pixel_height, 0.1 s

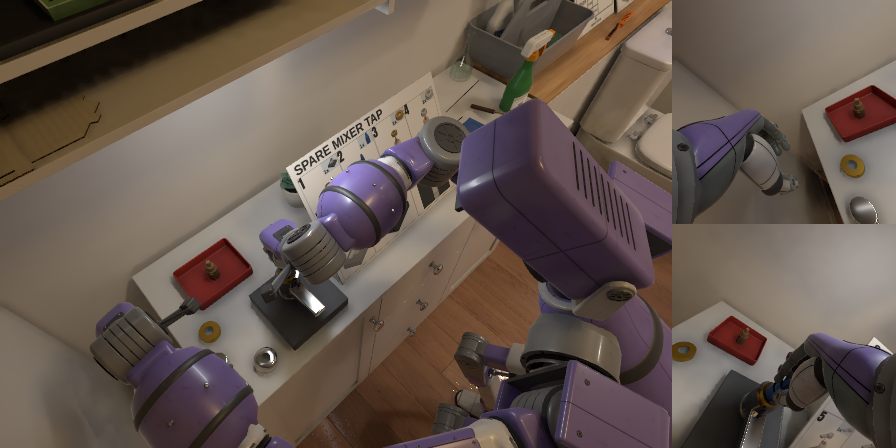R -110 679 387, 1 100 8, -59 -6 81, 10, tips 15 33 124, 24 56 125, 7 60 126, -10 42 57. L -329 682 241, 0 100 0, 80 0 -60, 38, tips 15 -20 124, 23 -73 125, 6 -73 125, -10 -41 66. Camera 825, -1 82 57, 100 2 0

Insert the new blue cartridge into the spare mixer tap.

R283264139500500500490t501507498i499497499m500497499r500500500 Lt500499500i500500500m500500500r500500499
